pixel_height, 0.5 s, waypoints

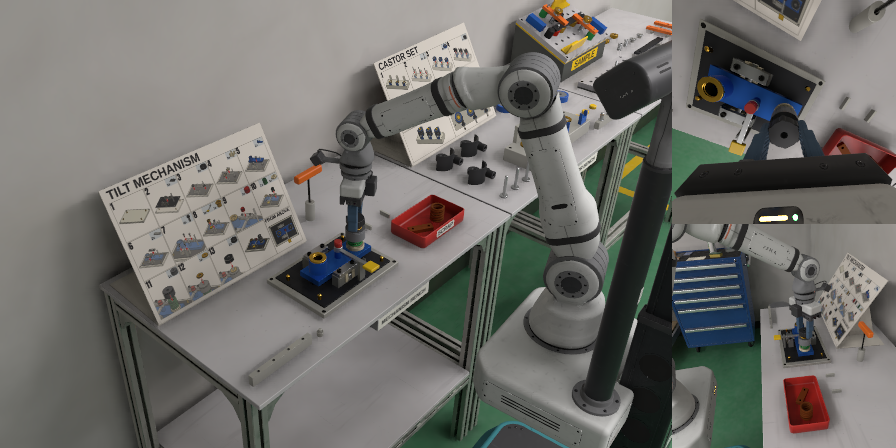R 42 969 1416, 0 100 0, 22 0 97, 38. Camera 1081, 0 57 82, 100 0 0

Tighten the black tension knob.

R354219112500500501514
